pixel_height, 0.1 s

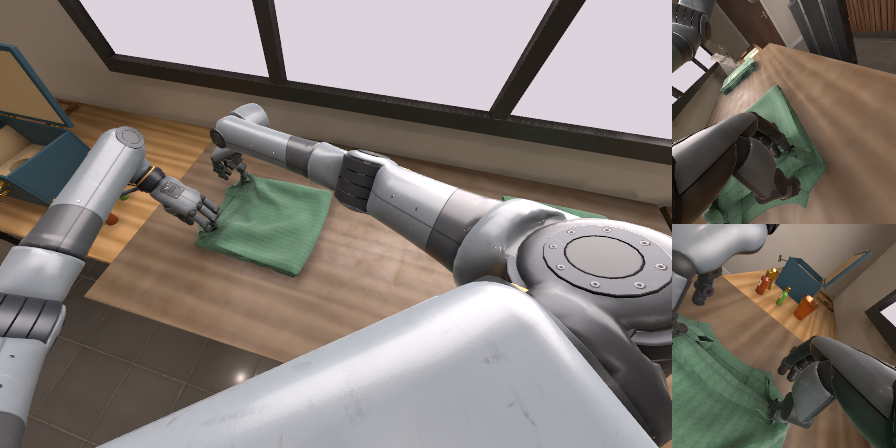R -310 556 523, 0 100 0, -96 0 26, 40, tips 17 18 124, 26 75 125, 6 75 124, -15 75 121. L -368 555 349, 0 100 0, -97 0 26, 40, tips 17 -19 123, 26 -75 125, 6 -75 124, -15 -75 121. Base. Head -22 58. Camera 613, 0 85 53, 100 0 0

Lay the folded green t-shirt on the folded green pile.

R232173065500500500499t500499500i500500500m500500500r500500501 L195220067500497500499t500500500i500500500m500500500r500500500 B500500500
